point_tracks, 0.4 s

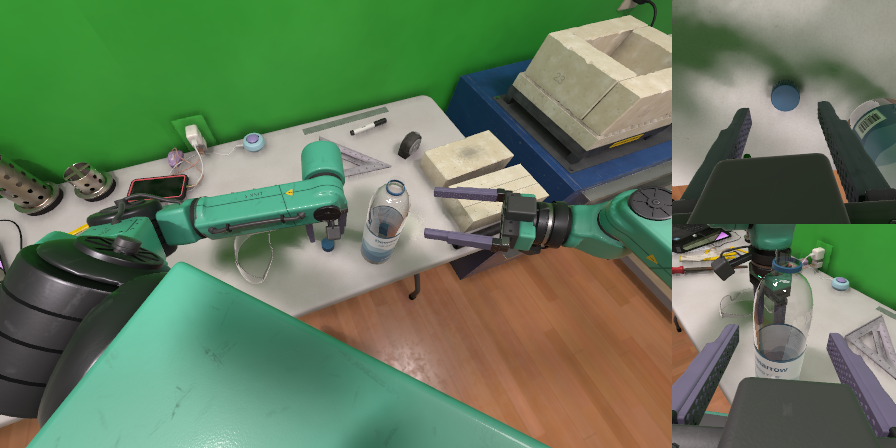R 175 -21 467, -89 -13 44, 35 -81 47, 80. L -22 22 630, 0 49 87, 95 -26 15, 60. Camera 630, 0 -49 -87
0: (517.6, 220.0, 0.414)
1: (430.4, 235.0, 0.443)
2: (440.6, 189.6, 0.490)
10: (323.8, 203.9, 0.525)
11: (341.8, 227.8, 0.636)
12: (309.1, 236.9, 0.624)

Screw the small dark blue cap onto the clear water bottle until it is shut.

0: (516.2, 220.7, 0.415)
1: (429.4, 235.6, 0.444)
2: (439.6, 190.0, 0.491)
10: (325.1, 204.5, 0.525)
11: (342.8, 228.3, 0.636)
12: (310.2, 237.5, 0.624)
